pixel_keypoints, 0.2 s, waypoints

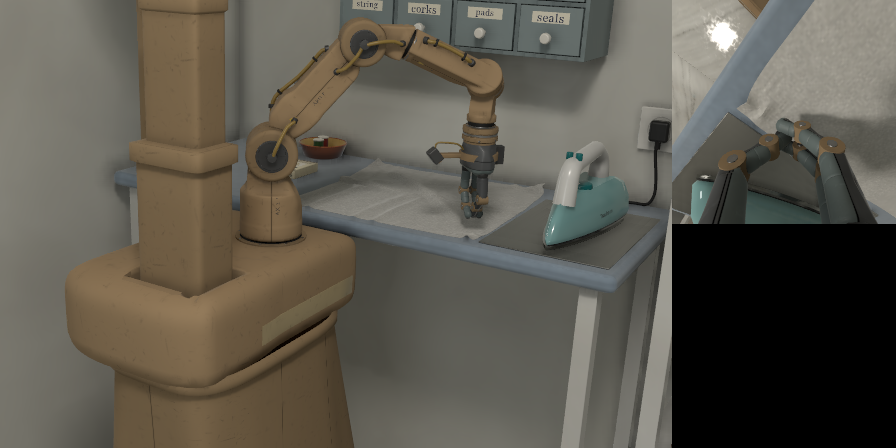R 238 -21 1559, -3 95 32, -22 -32 92, 0, tips 0 0 118, 10 0 120, -10 -2 120. Camera 472, 3 -95 -30

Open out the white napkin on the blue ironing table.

R640382499t500499500i500500500m500501500
